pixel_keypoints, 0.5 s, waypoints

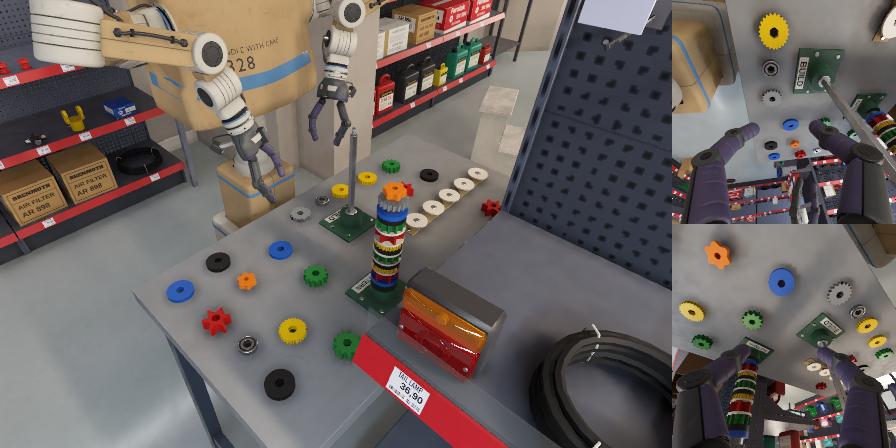R -133 -89 946, 37 71 60, 13 -68 73, 75, tips 0 -46 146, 0 46 147. L -26 -225 1118, -16 94 29, 78 30 -55, 55, tips 0 36 146, 0 -36 146. Base. Camera 754, 1 -76 -65

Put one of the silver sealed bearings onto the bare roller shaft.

R405428561437503555438462559t500500501i500500500 L486341552500409555469408522t500500500i500500500
